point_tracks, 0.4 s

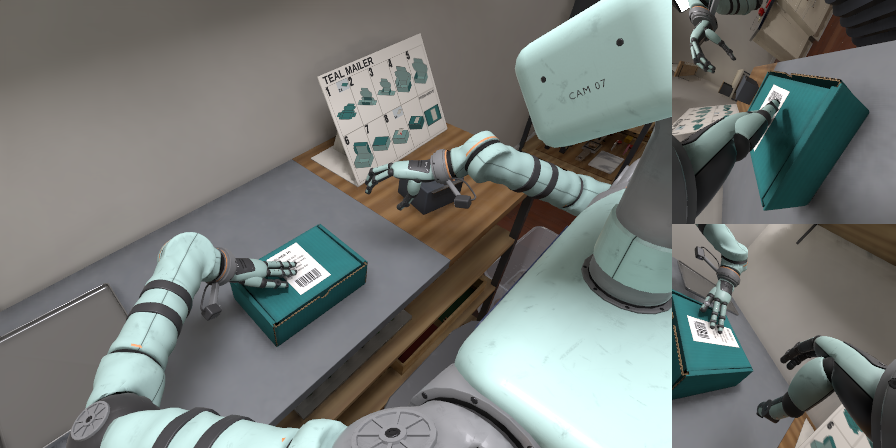R 99 -54 860, -43 58 69, -87 -47 -14, 60, tips 12 3 104, 18 75 105, 3 75 105. L -157 132 837, -7 60 79, -84 39 -37, 25, tips 47 -87 62, 22 -120 82, 3 -129 86. Base. Camera 1575, 0 -73 -68
0: (418.1, 154.8, 0.777)
1: (401.3, 205.6, 0.865)
2: (367.4, 186.5, 0.854)
3: (0.012, 0.003, 0.104)
4: (0.018, 0.075, 0.105)
5: (0.003, 0.075, 0.105)
10: (249.3, 257.3, 0.742)
11: (244.2, 295.8, 0.829)
12: (265.1, 285.5, 0.845)
13: (0.047, -0.087, 0.062)
14: (0.022, -0.120, 0.082)
15: (0.003, -0.129, 0.086)
base: (0.000, 0.000, 0.000)

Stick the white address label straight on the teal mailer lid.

0: (417.8, 154.7, 0.777)
1: (401.0, 205.4, 0.866)
2: (367.2, 186.2, 0.855)
4: (0.018, 0.076, 0.105)
5: (0.003, 0.076, 0.105)
10: (251.0, 259.2, 0.747)
11: (245.1, 297.5, 0.833)
12: (265.5, 287.7, 0.849)
13: (0.046, -0.087, 0.062)
14: (0.023, -0.121, 0.079)
15: (0.004, -0.130, 0.084)
